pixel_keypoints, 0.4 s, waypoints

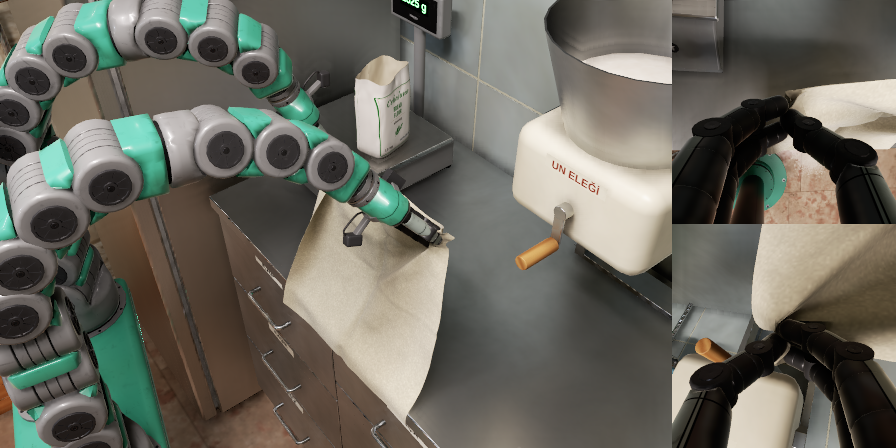R 147 18 1094, 71 45 54, -44 -33 84, 0, tips 0 -6 147, 12 5 148, -12 6 148. L -16 -135 1280, 46 55 69, 54 45 -71, 0, tips 0 6 147, 12 -5 148, -12 -4 148. Camera 1966, -6 -75 -66

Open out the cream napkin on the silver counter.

R571479561627524554620518553t500510495i500491496m500491496 L491345545525404544517396546t500490496i500508496m500508496
